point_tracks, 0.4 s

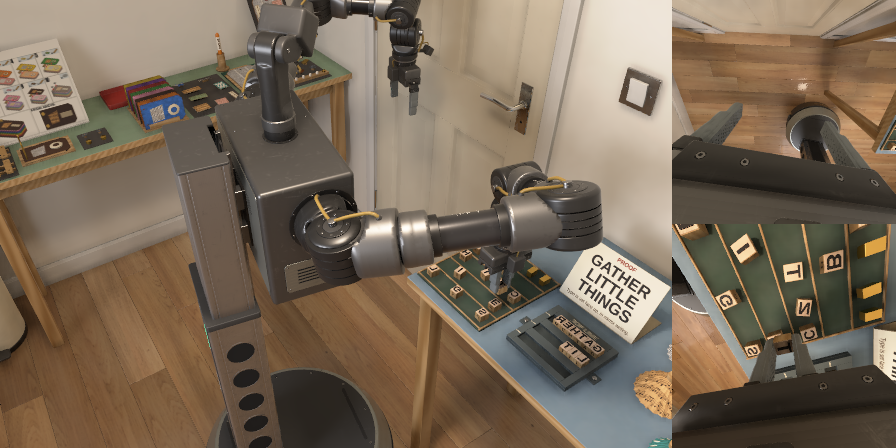R 377 138 1401, 4 77 63, 89 -32 33, 23. L 194 -352 1760, 4 78 63, 36 58 -73, 110. Base. Camera 1070, -4 -77 -63
0: (506.4, 243.9, 1.325)
1: (491.9, 286.6, 1.394)
2: (506.9, 280.0, 1.408)
10: (403.6, 61.3, 1.685)
11: (412.4, 110.6, 1.712)
12: (392.7, 91.1, 1.808)
base: (0.000, 0.000, 0.000)

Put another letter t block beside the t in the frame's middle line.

0: (550.0, 270.7, 1.256)
1: (536.7, 312.7, 1.327)
2: (543.5, 309.1, 1.335)
10: (403.5, 61.2, 1.684)
11: (412.3, 110.5, 1.712)
12: (392.6, 91.0, 1.807)
